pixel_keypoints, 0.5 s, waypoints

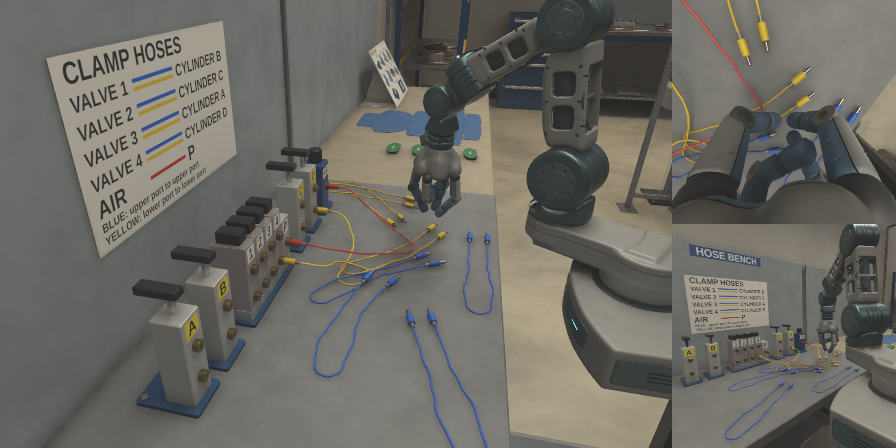R 228 -38 1168, -1 85 52, 81 31 -49, 17, tips 0 -18 158, 18 0 157, 0 18 157, 23 0 99. Base. Camera 606, -1 -89 -46

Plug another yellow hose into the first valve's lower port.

R602429527592490528607499521t500499500i500500500m500500500r500500500 B500500500
